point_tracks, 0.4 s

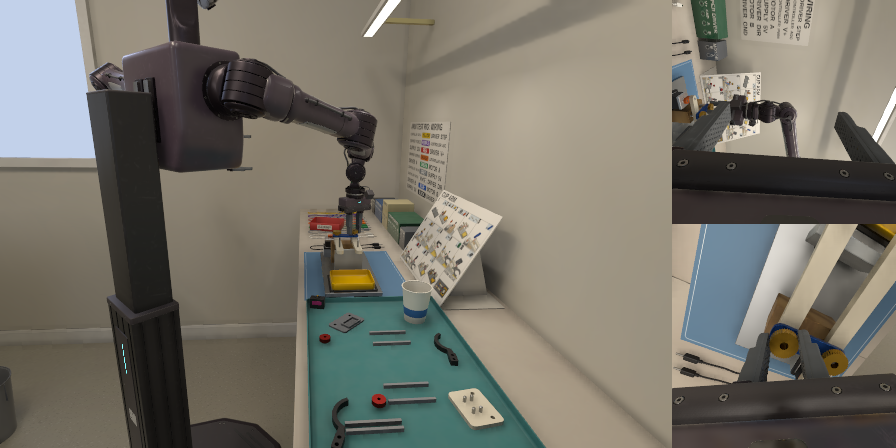R 64 22 1319, -2 97 26, -82 13 -55, 28. L -337 -274 1425, 100 0 5, 2 -97 -25, 110. Base. Camera 1349, 2 -97 -26
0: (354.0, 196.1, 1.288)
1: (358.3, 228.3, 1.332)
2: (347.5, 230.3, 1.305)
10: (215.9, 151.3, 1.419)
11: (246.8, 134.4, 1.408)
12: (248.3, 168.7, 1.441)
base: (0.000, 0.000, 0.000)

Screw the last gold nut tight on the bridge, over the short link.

0: (354.0, 196.4, 1.287)
1: (358.8, 230.2, 1.311)
2: (347.2, 229.0, 1.324)
10: (215.9, 151.3, 1.419)
11: (246.8, 134.3, 1.408)
12: (248.3, 168.7, 1.441)
